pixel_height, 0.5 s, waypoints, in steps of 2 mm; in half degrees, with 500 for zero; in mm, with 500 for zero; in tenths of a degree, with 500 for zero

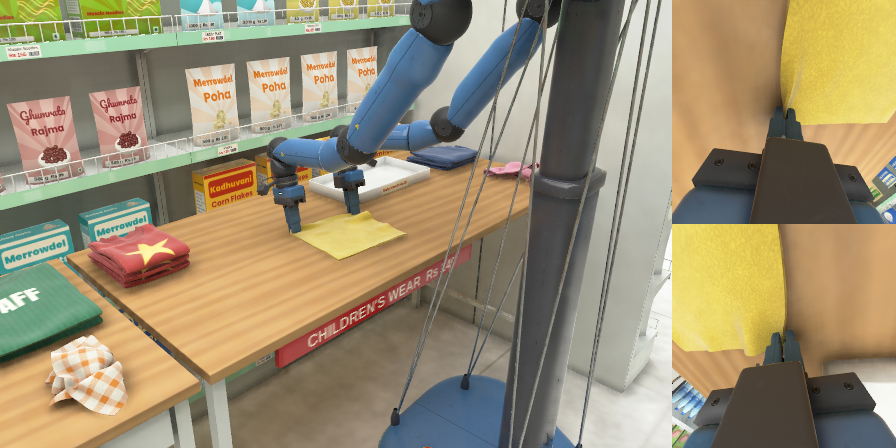R 46 638 1582, 14 97 -19, -59 24 77, 8. L -125 638 1451, 15 97 -19, 59 -24 -77, 4. Base. Camera 1454, -1 40 92, 100 1 0

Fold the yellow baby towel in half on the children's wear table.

R351209407500500500501 L294228407500500500498 B500500500
